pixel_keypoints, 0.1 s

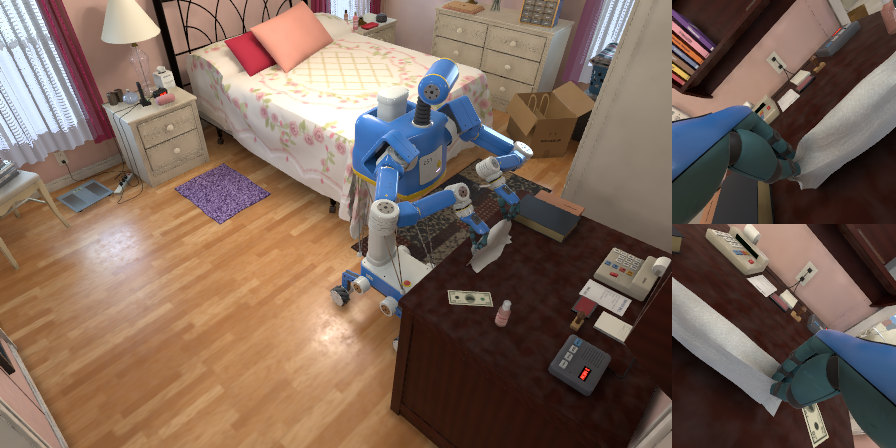R 537 76 1702, 6 78 62, 69 42 -60, 0, tips 15 41 123, 21 54 125, 4 54 124. L 704 -28 1816, 17 84 52, -67 -29 69, 0, tips 16 -36 126, 22 -50 126, 4 -50 126. Base. Camera 2121, -2 -75 -66

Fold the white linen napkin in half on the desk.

R651485477644523477649526477t501513495i499491497m500496498 L677443483676483479681484478t501487496i499508497m500504498 B500500500
